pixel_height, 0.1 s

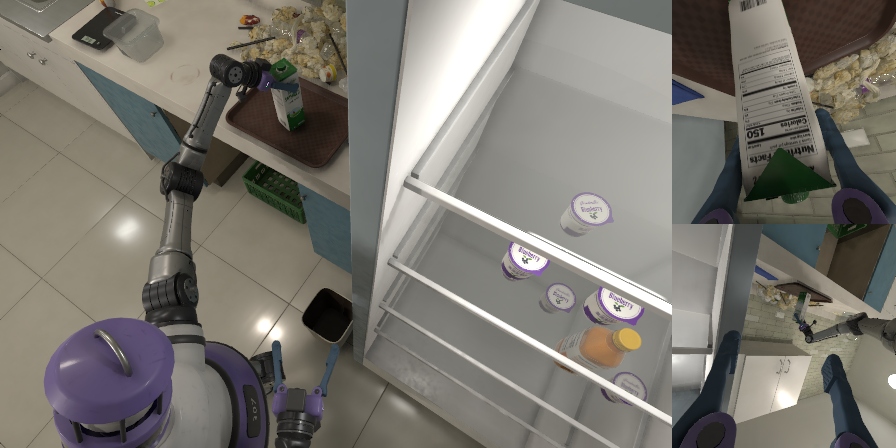R -94 795 127, 7 21 98, -100 0 7, 100. L -191 853 917, 58 65 50, -65 0 76, 72. Camera 1010, -4 89 45, 100 4 0

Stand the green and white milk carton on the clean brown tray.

R304350216500500500501 L283080155500500500490
